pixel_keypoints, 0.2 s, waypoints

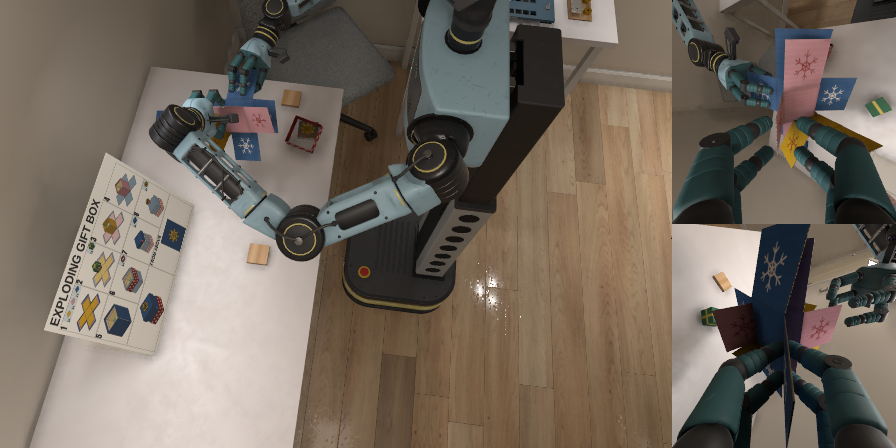R -240 -333 1250, -42 90 -9, -33 -24 -91, 0, tips 18 -4 130, 19 6 130, -19 5 130, -19 -5 130. L -274 -250 1128, 11 -34 93, 6 94 34, 24, tips 19 20 131, 19 -20 131, -19 -19 131, -19 19 131. Base. Camera 2118, 2 -37 -93

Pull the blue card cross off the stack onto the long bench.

R424237500406304502401296497t500520488i500464470m500465471r500531476 L365337536385343534383311533t500501500i500498500m500499501r500501501 B500500500
